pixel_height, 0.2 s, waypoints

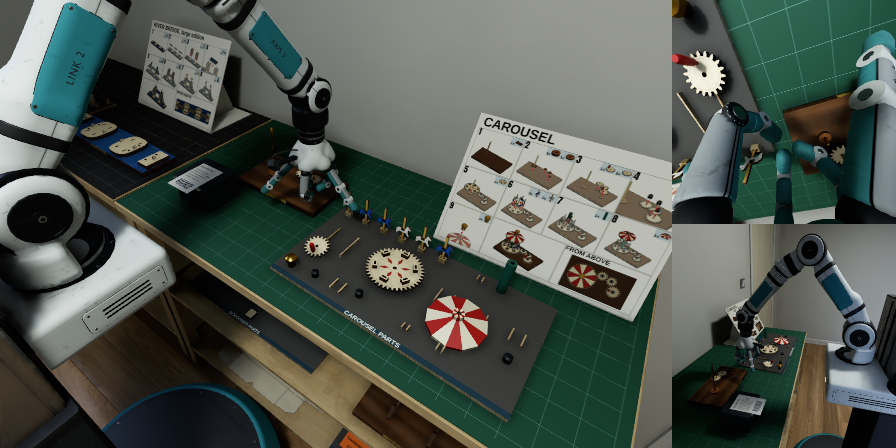R -50 569 782, 0 100 0, 30 0 96, 19, tips 0 -17 130, 110 -36 132, 10 14 130, -10 14 130, -111 -36 131. Base. Camera 644, 1 65 76, 100 -1 0

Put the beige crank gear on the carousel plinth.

R312207074500435500507t500496503i502500497m502503502r498503502l498499498 B500500500
